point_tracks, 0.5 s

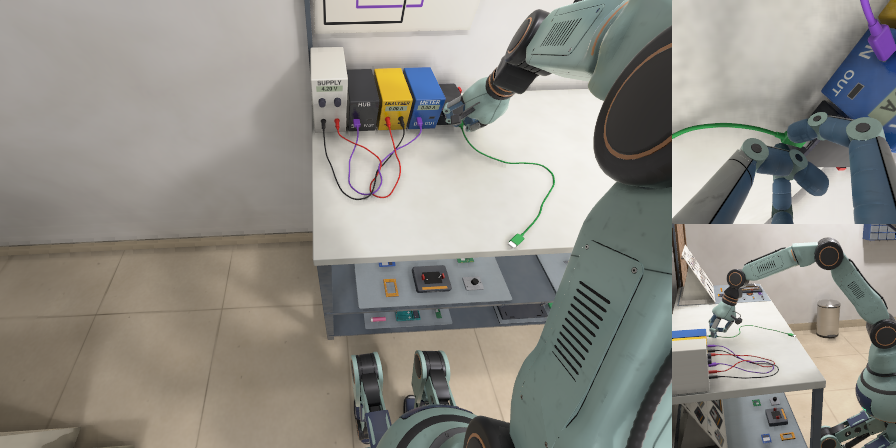R 313 -244 667, -4 16 99, -8 -98 16, 21, tips 0 28 100, 13 5 130, -13 4 130. Base. Camera 451, 0 -55 -84
0: (489.0, 95.8, 0.548)
1: (460.9, 133.6, 0.663)
2: (458.3, 118.4, 0.670)
3: (0.000, 0.028, 0.100)
4: (0.013, 0.005, 0.130)
5: (-0.013, 0.004, 0.130)
base: (0.000, 0.000, 0.000)

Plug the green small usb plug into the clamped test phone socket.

0: (488.6, 94.9, 0.551)
1: (460.2, 129.9, 0.667)
2: (458.6, 120.2, 0.671)
4: (0.005, 0.004, 0.125)
5: (-0.005, 0.004, 0.125)
